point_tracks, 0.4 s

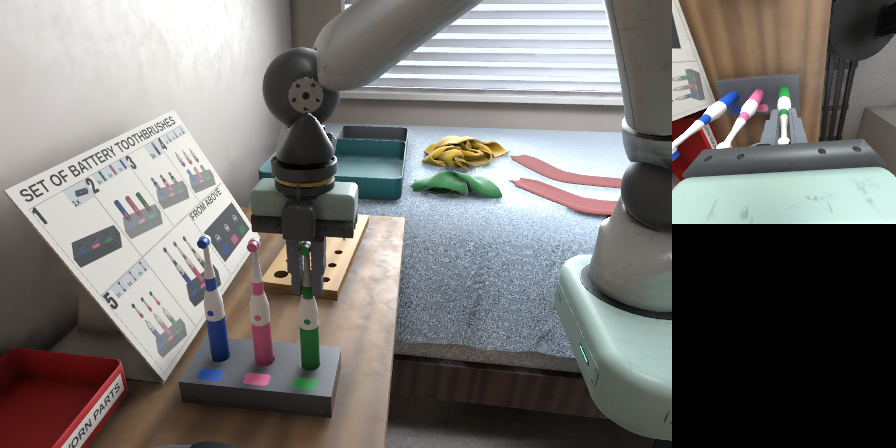R -34 69 581, 0 90 43, 99 6 -13, 13. Base. Camera 467, -1 -90 -43
0: (303.8, 186.1, 0.530)
1: (293.0, 280.6, 0.583)
2: (320.1, 282.7, 0.579)
base: (0.000, 0.000, 0.000)

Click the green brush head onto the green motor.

0: (304.0, 183.9, 0.528)
1: (298.6, 279.2, 0.581)
2: (315.4, 280.4, 0.578)
